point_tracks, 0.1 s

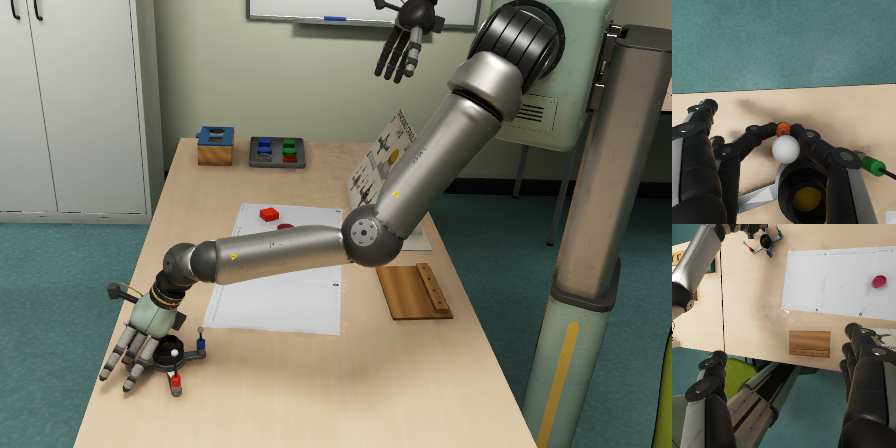R 130 -316 1368, -32 94 10, -20 -17 96, 126, tips 0 -75 145, 23 74 147, 0 74 147, -23 74 147. L -392 245 1266, -54 74 40, 4 -45 89, 10, tips 0 14 144, 23 -78 145, 0 -14 146, -23 -78 145. Base. Camera 1610, 6 -88 -46
0: (417.0, 13.4, 1.355)
1: (408.7, 68.3, 1.297)
2: (387.9, 71.7, 1.438)
3: (0.000, -0.075, 0.145)
4: (0.023, 0.074, 0.147)
5: (0.000, 0.074, 0.147)
6: (-0.023, 0.074, 0.147)
10: (156.7, 307.6, 1.218)
11: (132.1, 346.3, 1.279)
12: (127.1, 356.1, 1.252)
13: (0.000, 0.014, 0.144)
14: (0.023, -0.078, 0.145)
15: (0.000, -0.014, 0.146)
16: (-0.023, -0.078, 0.145)
base: (0.000, 0.000, 0.000)

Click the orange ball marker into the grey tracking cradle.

0: (417.2, 13.4, 1.355)
1: (408.9, 68.3, 1.297)
2: (388.1, 71.8, 1.438)
10: (156.8, 307.8, 1.218)
11: (131.3, 348.1, 1.275)
12: (128.1, 354.6, 1.257)
13: (0.000, 0.012, 0.143)
14: (0.023, -0.079, 0.145)
15: (0.000, -0.009, 0.145)
16: (-0.023, -0.077, 0.145)
